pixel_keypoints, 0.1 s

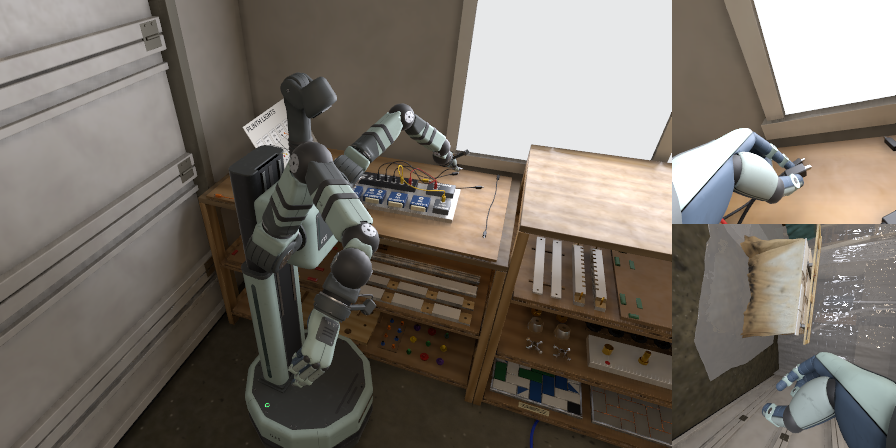R -67 255 752, -62 66 43, 5 58 -81, 11, tips 13 22 104, 13 56 105, 6 37 62, -8 34 55. L 513 -240 1870, 59 55 60, 11 68 -73, 2, tips 13 -28 104, 13 -48 106, 5 -38 53, -9 -36 47. Base. Camera 996, -3 -81 -58

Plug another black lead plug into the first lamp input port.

R503662500461710497460729503t500500500i500500500m500500500r500500500 L606388499618416501617414496t501491497i501510497m500500500r500500500 B500500500
